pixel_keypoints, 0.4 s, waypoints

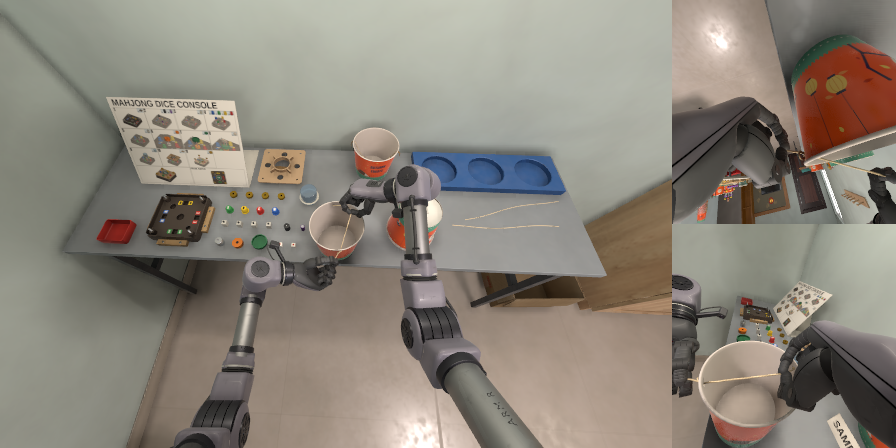R 39 -32 735, -38 57 73, -82 -57 2, 0, tips 14 42 108, 21 48 109, 5 45 62, -12 43 56, -28 40 51. L 9 104 721, 93 -37 -6, -28 -58 -77, 0, tips 14 -42 108, 21 -48 109, 5 -45 63, -12 -43 56, -28 -40 51. Base. Head 0 62. Camera 1596, 0 -47 -88

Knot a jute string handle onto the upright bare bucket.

R532438501t502506497i499493496m500500500r500500500l500499501 L463579501t503492496i500507495m500500500r500500500l500500500 B500500500
